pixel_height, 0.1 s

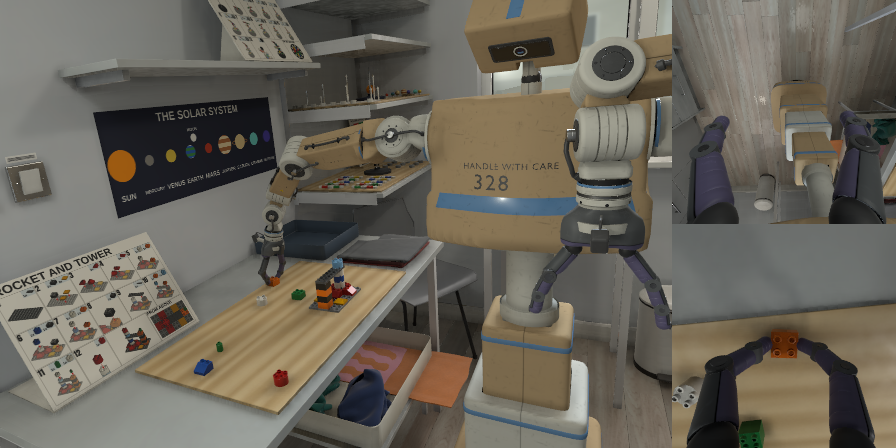R -265 560 1398, -17 98 13, 59 0 81, 26, tips 0 -21 146, 0 22 147. L 320 311 556, 0 100 0, -88 0 47, 126, tips 0 75 146, 0 -74 147. Base. Camera 591, -3 27 96, 100 10 0

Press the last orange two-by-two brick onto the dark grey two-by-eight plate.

R272273050500502500485t500512496i500483495 L595310280 B500500500
